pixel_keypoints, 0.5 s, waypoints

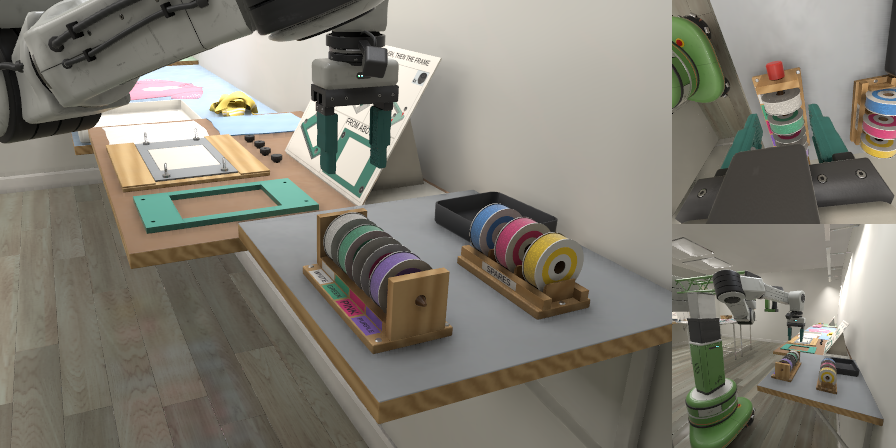R 22 -81 813, -1 93 37, 92 -14 36, 58. Camera 383, 1 -93 -37

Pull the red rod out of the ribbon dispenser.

R501332570477468569523460563
